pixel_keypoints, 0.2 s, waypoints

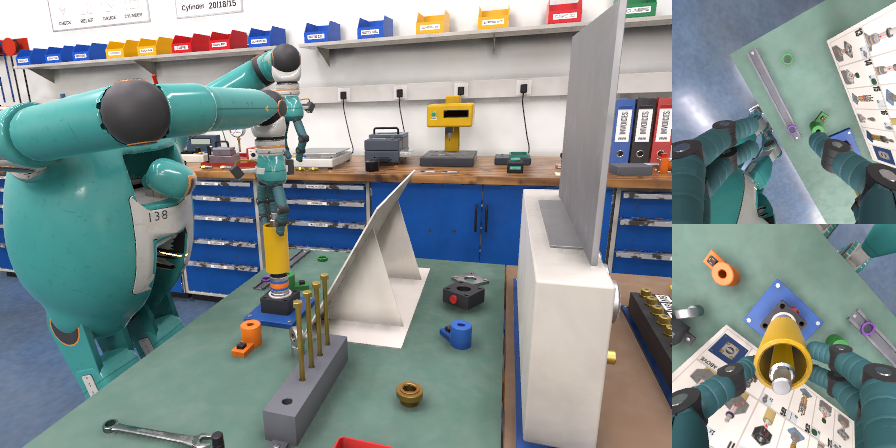R -126 1 988, 3 97 26, -43 -22 87, 41, tips 0 -31 145, 12 27 147, -12 27 146. L -114 -179 1229, 4 96 26, 66 17 -73, 44, tips 0 31 145, 12 -30 147, -12 -30 147. Base. Camera 457, -4 -96 -26

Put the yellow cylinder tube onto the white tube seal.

R435421503442509509435502496t500518495i500486496m500486496 L452324500464398498447394503t500500500i500501500m500500500 B500500500
